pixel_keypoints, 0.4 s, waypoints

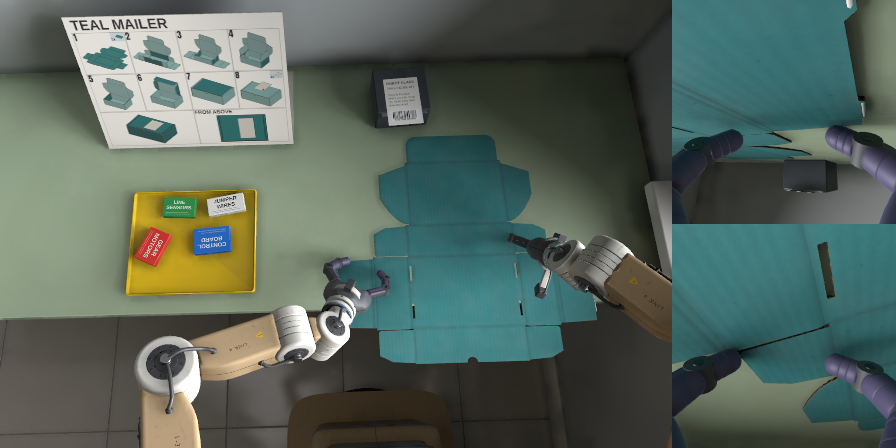R 423 45 1134, 6 -11 99, -94 -34 2, 60, tips 0 -39 138, 0 38 139. L 58 91 1121, 33 -44 83, -92 -34 18, 59, tips 0 38 138, 0 -38 138. Base. Camera 1930, 0 -30 -96

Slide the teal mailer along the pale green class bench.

R674549499675543499643526499t500501500i500500500 L470615499472557499509579498t500501500i500500500 B500500500
